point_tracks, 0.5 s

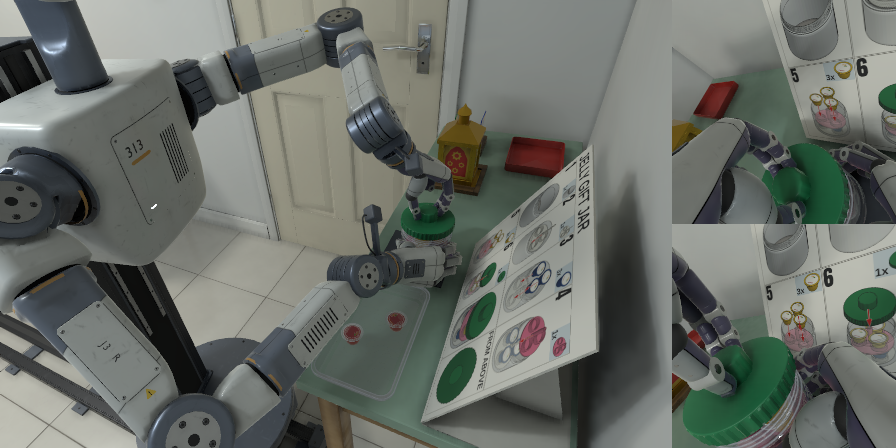R 182 45 821, 26 -19 95, 96 10 -24, 89, tips 15 -7 125, 21 97 125, 4 96 125, -13 91 121, -27 90 109. L 178 -26 789, 7 79 61, -94 26 -23, 27, tips 15 -25 124, 24 -68 125, 7 -67 125, -10 -43 55, -22 -42 51. Base. Camera 602, -8 -78 -61
0: (421.8, 261.4, 0.708)
1: (398.2, 242.1, 0.835)
2: (453.0, 248.1, 0.808)
3: (0.015, -0.007, 0.125)
4: (0.021, 0.097, 0.125)
5: (0.004, 0.096, 0.125)
6: (-0.013, 0.091, 0.121)
7: (-0.027, 0.090, 0.109)
10: (431.5, 154.9, 0.715)
11: (416.1, 212.9, 0.784)
12: (437.5, 206.7, 0.794)
13: (0.015, -0.025, 0.124)
14: (0.024, -0.068, 0.125)
15: (0.007, -0.067, 0.125)
16: (-0.010, -0.043, 0.055)
17: (-0.022, -0.042, 0.051)
base: (0.000, 0.000, 0.000)

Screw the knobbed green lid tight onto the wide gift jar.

0: (421.8, 261.4, 0.708)
1: (401.8, 242.5, 0.833)
2: (449.1, 247.7, 0.810)
3: (0.014, 0.034, 0.127)
4: (0.021, 0.074, 0.126)
5: (0.004, 0.083, 0.124)
6: (-0.013, 0.087, 0.121)
7: (-0.027, 0.091, 0.108)
10: (431.2, 159.7, 0.723)
11: (419.3, 215.8, 0.793)
12: (433.9, 211.6, 0.800)
13: (0.019, -0.061, 0.110)
14: (0.021, -0.050, 0.120)
15: (0.006, -0.050, 0.118)
16: (-0.010, -0.044, 0.055)
